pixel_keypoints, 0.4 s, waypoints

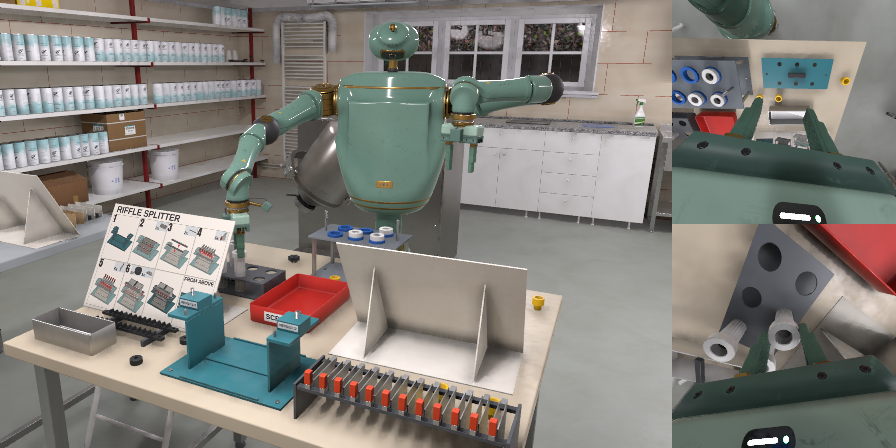R -282 79 1668, -1 96 28, 32 27 -91, 41. L 357 -164 1648, -1 96 27, 79 17 -59, 58. Base. Camera 663, 1 -96 -27

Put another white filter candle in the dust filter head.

R401402476400461475404467479 L625351500
